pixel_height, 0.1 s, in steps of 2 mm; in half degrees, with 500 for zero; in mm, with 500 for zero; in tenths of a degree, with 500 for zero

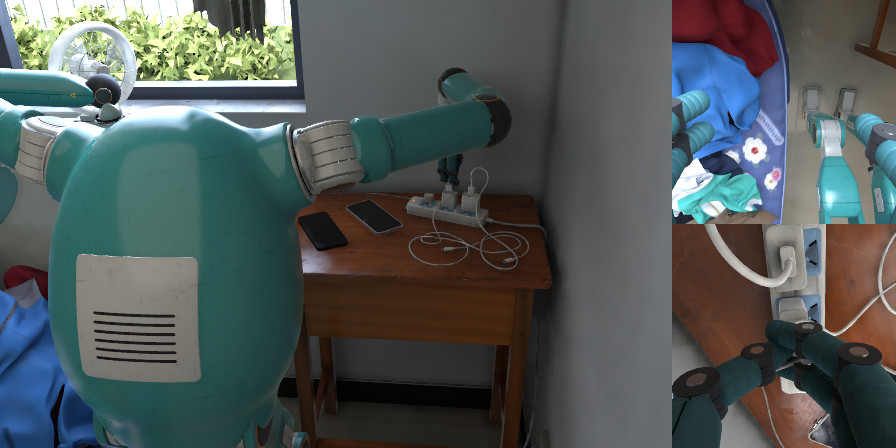R 234 747 1488, 0 100 0, -49 0 -87, 0, tips 0 -2 143, 12 -3 144, -12 -5 143. L -505 693 1393, 0 100 0, 99 0 -12, 95, tips 0 57 146, 12 -56 146, -12 -56 146. Base. Camera 1585, -3 50 87, 100 5 0

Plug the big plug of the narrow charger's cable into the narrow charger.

R450177422500500500500t500500499i500503500m500504501 L124191446500500500501t500500501i500500500m500500500 B500500500
